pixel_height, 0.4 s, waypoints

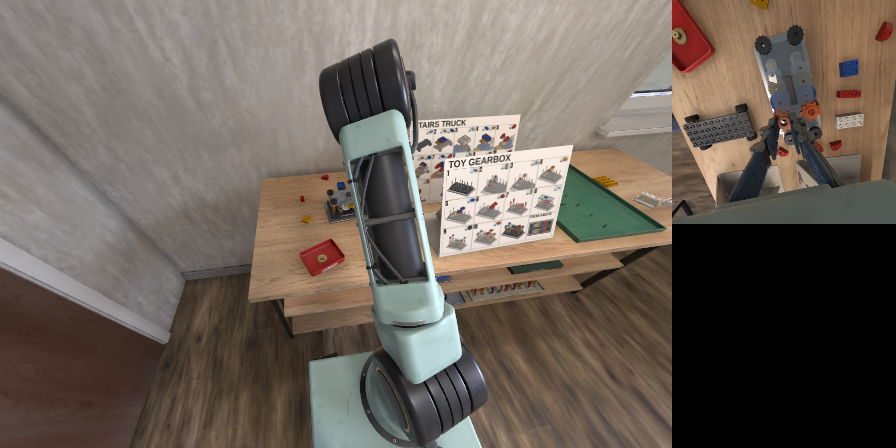R 110 483 609, 0 100 0, -26 0 97, 20. Base. Head -8 48. Camera 605, 0 74 67, 100 0 0

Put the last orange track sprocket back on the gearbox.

R367187114500500500491 E501499
